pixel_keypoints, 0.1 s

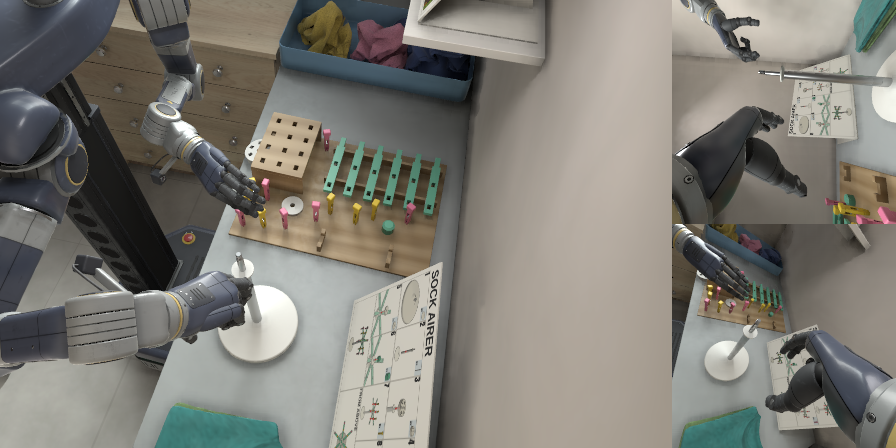R -180 136 755, -3 52 85, 70 -60 39, 70, tips 15 4 125, 24 89 126, 6 89 125, -10 40 66, -21 39 60. L -170 -56 1034, 83 36 43, -20 -53 82, 96, tips 16 12 123, 21 -105 124, 4 -107 125, -13 -107 122, -28 -104 102. Base. Camera 1893, 3 -51 -86

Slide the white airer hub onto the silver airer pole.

R362585500353669499403605501t500500500i500500500m500500500r500500500l500500500 L367410498414432508425468509t500500500i500499500m500500500r500500500l500500500 B500500500
